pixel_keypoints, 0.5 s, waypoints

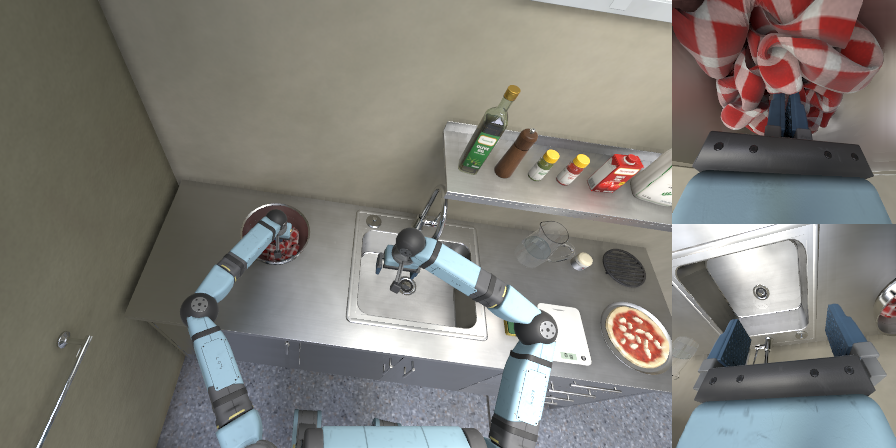R 179 138 1119, -9 52 85, -99 -14 -2, 94. L -222 50 1453, -7 37 93, -99 -15 -2, 4. Camera 2255, 9 -52 -85

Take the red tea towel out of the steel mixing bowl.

R568539500 L441496485441513486444513486
